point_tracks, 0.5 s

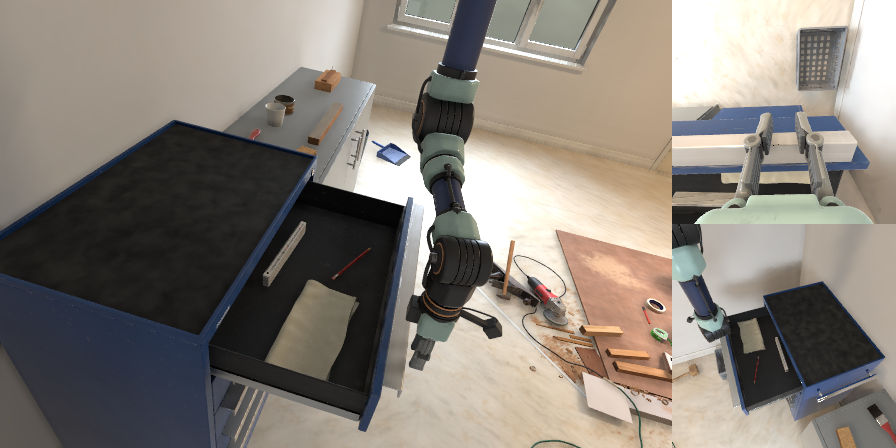R 152 238 736, -14 78 60, -24 56 -79, 28. Camera 1532, 15 -78 -61
0: (437.0, 309.6, 0.663)
1: (418.4, 341.7, 0.755)
2: (416.5, 363.2, 0.717)

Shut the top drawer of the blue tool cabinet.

0: (382.0, 293.9, 0.674)
1: (370.3, 327.5, 0.766)
2: (365.8, 347.9, 0.728)
